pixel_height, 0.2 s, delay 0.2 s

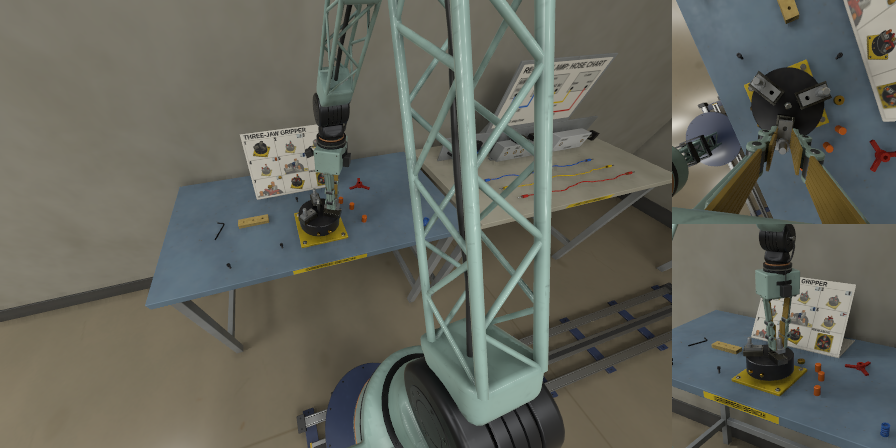R -14 584 644, 0 100 -1, 24 1 97, 25. Camera 745, 0 74 67, 100 0 0

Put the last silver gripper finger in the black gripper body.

R331202150501500500475
